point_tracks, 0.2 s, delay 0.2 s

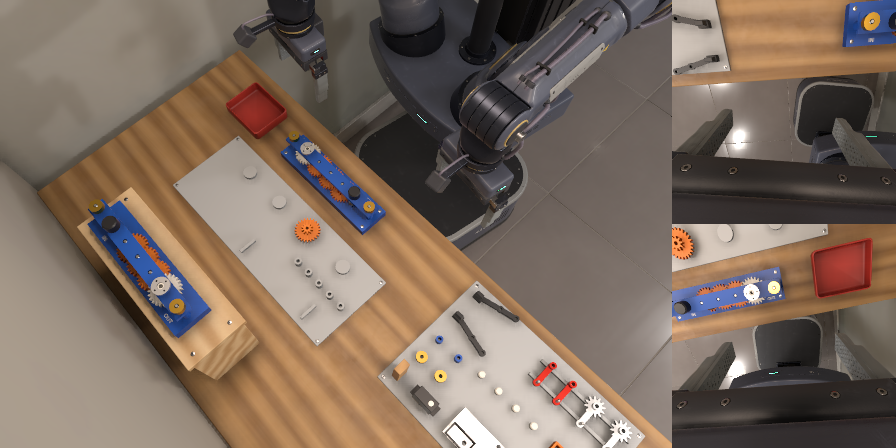R -61 -273 982, 5 40 91, -58 -73 35, 110. L 216 -52 911, 5 40 91, -55 -76 36, 110. Base. Camera 990, -4 -40 -91
0: (293.8, 23.3, 0.872)
1: (322.0, 95.7, 0.959)
2: (281.8, 50.0, 1.004)
10: (477.7, 155.4, 0.801)
11: (439.9, 164.6, 0.934)
12: (488.9, 221.5, 0.888)
base: (0.000, 0.000, 0.000)

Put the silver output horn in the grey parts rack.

0: (296.2, 36.8, 0.883)
1: (326.6, 99.3, 0.977)
2: (281.1, 68.4, 1.009)
10: (477.6, 155.6, 0.801)
11: (439.8, 164.8, 0.935)
12: (488.8, 221.7, 0.888)
